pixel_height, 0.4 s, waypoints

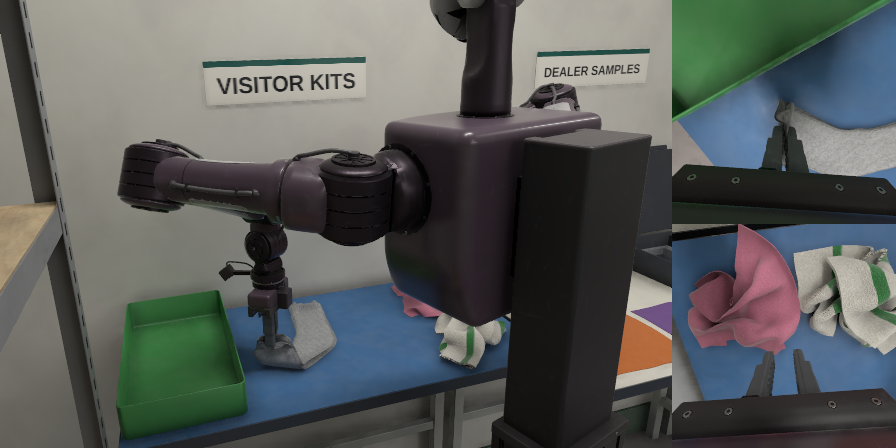R 209 498 1211, 0 100 0, 29 0 -96, 22. L -149 560 990, -1 100 -4, 25 4 97, 4. Base. Camera 628, -1 30 95, 100 3 0

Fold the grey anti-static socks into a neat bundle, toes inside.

R427266130 L279295135494479501496 B500500500
